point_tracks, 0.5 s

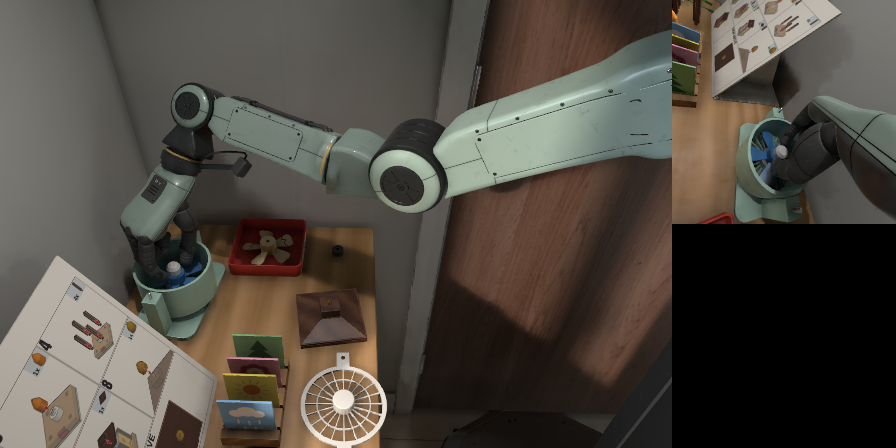R -272 68 827, 0 76 65, -66 49 -57, 15, tips 19 32 149, 21 80 150, 8 52 89, -14 48 79. Base. Camera 1426, 0 -76 -65
0: (154.9, 207.8, 0.749)
1: (180.7, 258.1, 0.837)
2: (162.9, 269.5, 0.817)
3: (0.019, 0.032, 0.149)
4: (0.021, 0.080, 0.150)
5: (0.008, 0.052, 0.089)
6: (-0.014, 0.048, 0.079)
base: (0.000, 0.000, 0.000)

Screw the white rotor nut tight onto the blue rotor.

0: (153.9, 207.9, 0.748)
1: (177.8, 259.6, 0.834)
2: (164.2, 268.3, 0.819)
3: (0.019, 0.036, 0.149)
4: (0.021, 0.073, 0.150)
